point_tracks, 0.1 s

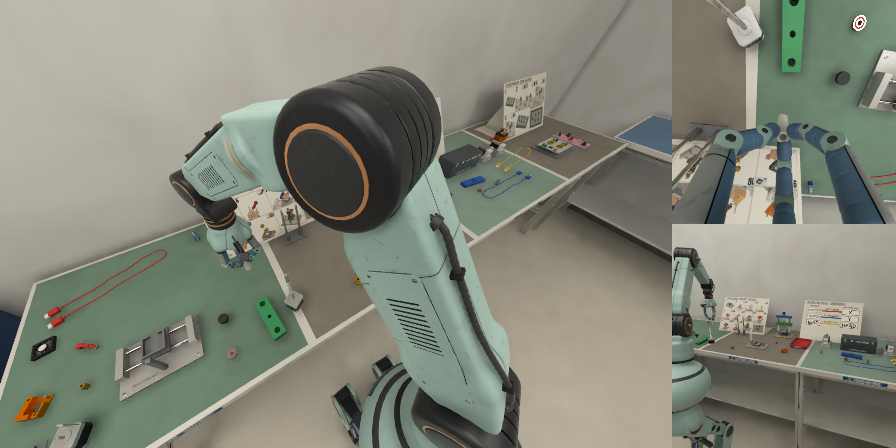R -247 92 595, -2 66 75, -99 10 -12, 9, tips 0 -14 146, 10 6 146, -10 6 146. Base. Head -31 48. Camera 652, 0 -67 -74
0: (226.3, 228.3, 0.505)
1: (247.5, 256.8, 0.597)
2: (236.2, 258.2, 0.593)
3: (0.000, -0.014, 0.146)
4: (0.010, 0.006, 0.146)
5: (-0.010, 0.006, 0.146)
base: (0.000, 0.000, 0.000)
head: (-0.541, 0.838)

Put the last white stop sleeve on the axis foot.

0: (249.8, 216.7, 0.510)
1: (265.9, 246.9, 0.601)
2: (258.3, 247.7, 0.599)
3: (0.000, -0.001, 0.139)
4: (-0.006, -0.003, 0.136)
5: (0.004, -0.003, 0.137)
